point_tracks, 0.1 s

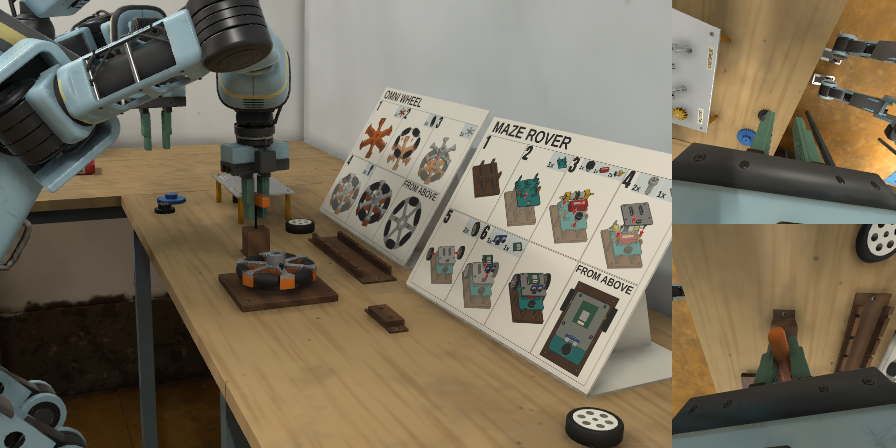R -140 -22 1434, -1 97 26, 81 -14 56, 15. L -355 -160 1625, -1 97 26, -87 12 -48, 26. Base. Camera 430, 2 -97 -26
0: (254.0, 142.7, 1.403)
1: (246.1, 212.0, 1.424)
2: (263.4, 209.4, 1.444)
10: (153.4, 81.4, 1.594)
11: (144.6, 143.2, 1.614)
12: (167.4, 141.6, 1.636)
base: (0.000, 0.000, 0.000)

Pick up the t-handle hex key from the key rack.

0: (254.0, 141.0, 1.402)
1: (249.9, 209.8, 1.427)
2: (259.7, 208.2, 1.439)
10: (153.5, 81.2, 1.594)
11: (144.6, 143.1, 1.614)
12: (167.5, 141.5, 1.636)
